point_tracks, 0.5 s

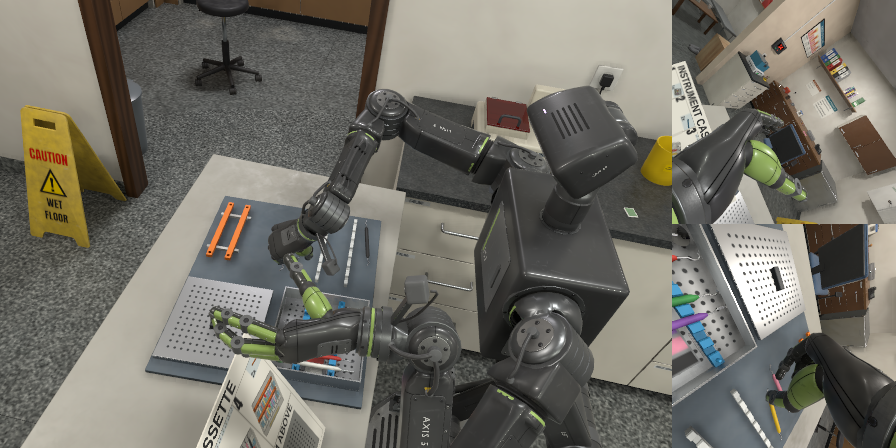R -98 78 1162, 7 33 94, -98 21 0, 10, tips 18 14 125, 20 44 118, 6 35 72, -9 33 68, -19 34 62. L -99 80 637, -73 -54 42, 68 -53 50, 96, tips 15 12 123, 21 -106 124, 4 -106 125, -13 -107 122, -28 -104 102. Base. Camera 1839, 9 -72 -69
0: (282.9, 241.7, 1.049)
1: (298.5, 255.8, 1.162)
2: (285.4, 258.6, 1.162)
3: (0.018, 0.014, 0.125)
4: (0.020, 0.044, 0.118)
5: (0.006, 0.035, 0.072)
6: (-0.009, 0.033, 0.068)
7: (-0.019, 0.034, 0.062)
10: (325.3, 349.2, 0.587)
11: (289.6, 260.9, 0.666)
12: (218.7, 316.4, 0.608)
13: (0.015, 0.012, 0.123)
14: (0.021, -0.106, 0.124)
15: (0.004, -0.106, 0.125)
16: (-0.013, -0.107, 0.122)
17: (-0.028, -0.104, 0.102)
base: (0.000, 0.000, 0.000)

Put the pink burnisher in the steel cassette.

0: (259.6, 209.0, 1.139)
1: (289.7, 229.7, 1.233)
2: (278.8, 229.9, 1.245)
6: (-0.009, 0.034, 0.066)
10: (325.3, 349.4, 0.587)
11: (289.7, 261.0, 0.667)
12: (218.7, 316.4, 0.608)
